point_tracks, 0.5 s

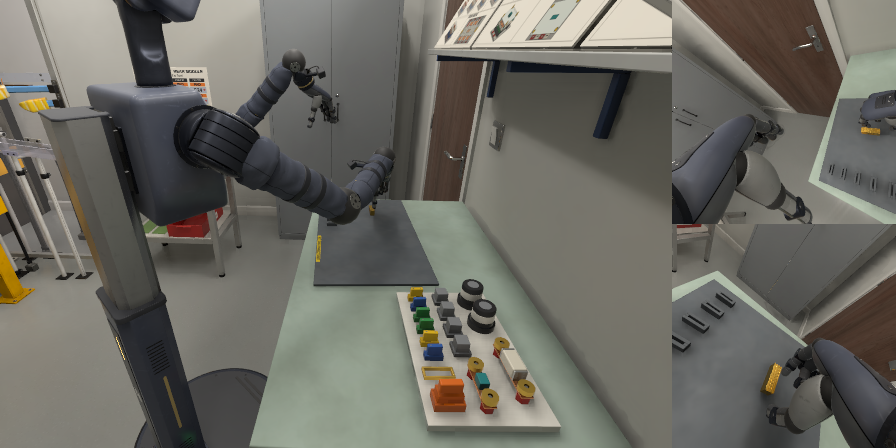R 139 -82 1278, 0 89 45, 1 -45 89, 27, tips 15 18 124, 15 76 125, 6 43 74, -10 40 66, -21 39 60. L -49 -359 1219, 0 89 45, -69 33 -65, 96, tips 15 12 123, 21 -106 124, 4 -106 125, -13 -107 122, -28 -104 102. Base. Camera 572, 0 -89 -45
0: (374.2, 169.7, 1.225)
1: (373.0, 203.4, 1.257)
2: (371.9, 198.5, 1.299)
3: (0.015, 0.018, 0.124)
4: (0.015, 0.076, 0.125)
5: (0.006, 0.043, 0.074)
6: (-0.010, 0.040, 0.066)
7: (-0.021, 0.039, 0.060)
10: (320.7, 84.9, 1.165)
11: (309.2, 123.6, 1.182)
12: (332.6, 119.1, 1.257)
13: (0.015, 0.012, 0.123)
14: (0.021, -0.106, 0.124)
15: (0.004, -0.106, 0.125)
16: (-0.013, -0.107, 0.122)
17: (-0.028, -0.104, 0.102)
base: (0.000, 0.000, 0.000)

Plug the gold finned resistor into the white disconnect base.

0: (372.4, 170.4, 1.253)
1: (371.7, 203.4, 1.286)
2: (370.0, 198.5, 1.328)
4: (0.015, 0.075, 0.125)
5: (0.006, 0.044, 0.073)
7: (-0.021, 0.039, 0.059)
10: (320.6, 84.8, 1.165)
11: (309.1, 123.6, 1.182)
12: (332.5, 119.1, 1.257)
